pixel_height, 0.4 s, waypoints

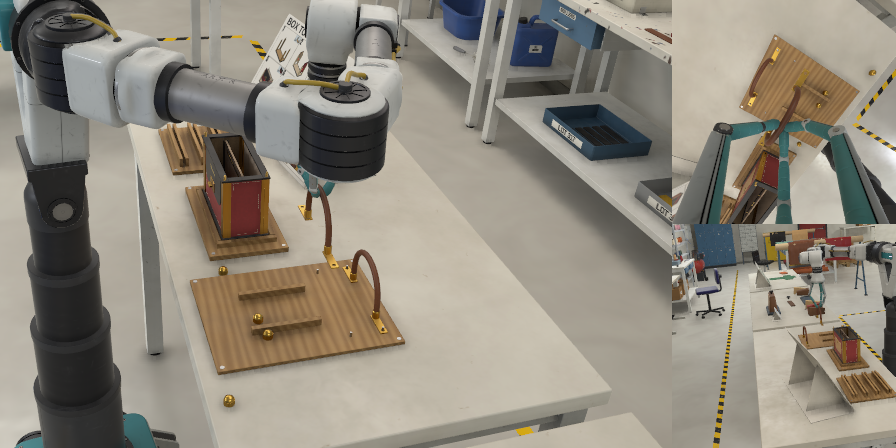R 21 684 1206, 0 100 0, -95 0 -33, 5, tips 0 -13 199, 5 4 197, -6 4 197. Base. Camera 909, 4 53 85, 100 -8 0

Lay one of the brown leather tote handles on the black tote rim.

R295157266500500501508t500527489i495483495m505484495
